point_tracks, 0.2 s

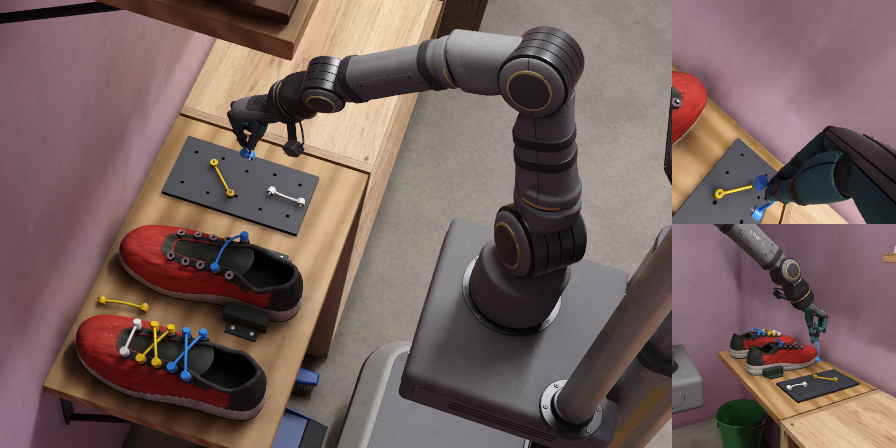R -134 -123 1696, -11 53 84, -91 -39 13, 0, tips 12 35 106, 13 46 106, 6 37 54. Base. Camera 1515, 11 -54 -84
0: (249.9, 91.8, 1.595)
1: (252.5, 144.0, 1.695)
2: (240.7, 138.9, 1.697)
3: (0.012, 0.035, 0.106)
4: (0.013, 0.046, 0.106)
5: (0.006, 0.037, 0.054)
base: (0.000, 0.000, 0.000)

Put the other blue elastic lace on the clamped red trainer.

0: (223.1, 95.5, 1.542)
1: (228.4, 146.2, 1.644)
2: (214.8, 143.6, 1.644)
3: (0.013, 0.047, 0.102)
4: (0.015, 0.034, 0.102)
5: (0.006, 0.037, 0.055)
